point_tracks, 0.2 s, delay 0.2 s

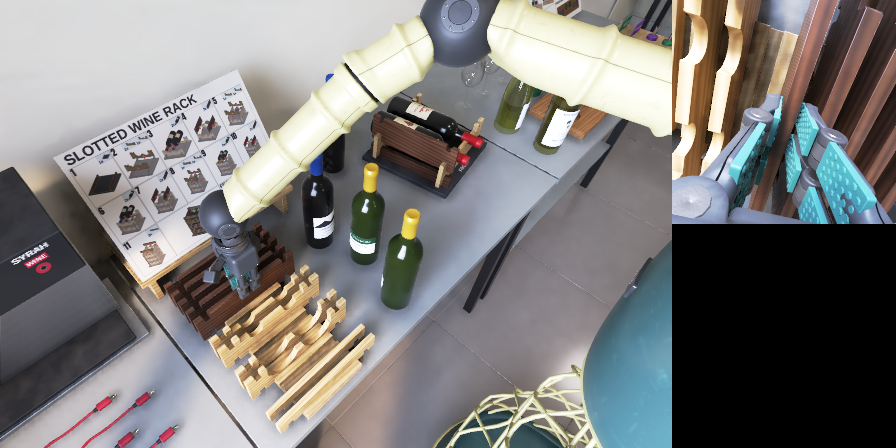R -197 129 950, 0 63 77, -70 -56 45, 16. Base. Camera 1708, 0 -63 -77
0: (234.4, 249.9, 0.857)
1: (249.1, 287.4, 0.942)
2: (239.2, 277.3, 0.958)
base: (0.000, 0.000, 0.000)

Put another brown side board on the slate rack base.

0: (235.7, 253.6, 0.868)
1: (250.1, 290.4, 0.952)
2: (240.2, 280.3, 0.969)
